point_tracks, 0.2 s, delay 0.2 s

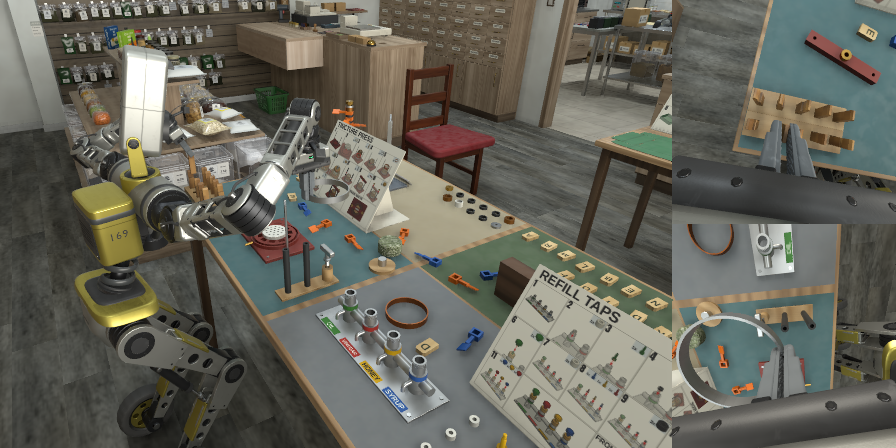R -72 -75 1218, 0 88 48, -79 30 -54, 3. L -543 -265 1803, 40 66 63, 51 41 -76, 8. Base. Camera 817, 0 -88 -48
0: (305.0, 147.8, 1.160)
1: (310.1, 192.0, 1.224)
2: (302.6, 194.4, 1.212)
10: (169.1, 126.3, 1.728)
11: (190.1, 152.9, 1.793)
12: (188.0, 150.6, 1.814)
base: (0.000, 0.000, 0.000)

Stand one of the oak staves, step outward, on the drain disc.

0: (304.8, 147.6, 1.160)
1: (309.7, 191.9, 1.223)
2: (303.0, 194.1, 1.212)
10: (169.6, 124.9, 1.716)
11: (190.5, 151.4, 1.784)
12: (188.9, 149.7, 1.799)
